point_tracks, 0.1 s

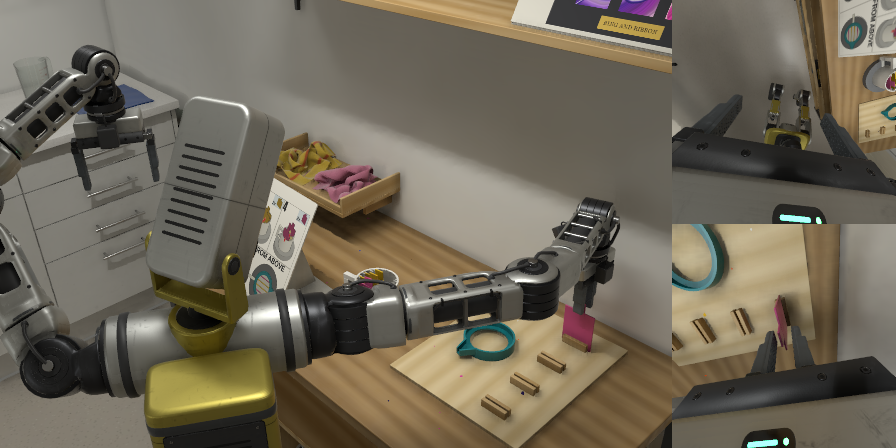R 503 164 1472, 6 86 50, 75 -37 55, 22. L -387 -83 1307, 6 86 50, 98 -14 13, 110. Base. Camera 1026, -6 -86 -50
0: (589.1, 253.9, 1.412)
1: (576.3, 308.0, 1.461)
2: (587.9, 299.2, 1.484)
10: (106.2, 114.9, 1.247)
11: (157.0, 172.5, 1.316)
12: (83.5, 181.9, 1.299)
base: (0.000, 0.000, 0.000)

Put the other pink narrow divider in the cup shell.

0: (588.6, 253.8, 1.412)
1: (578.9, 305.5, 1.467)
2: (584.4, 301.3, 1.478)
10: (106.1, 114.9, 1.247)
11: (156.9, 172.5, 1.316)
12: (83.5, 182.0, 1.299)
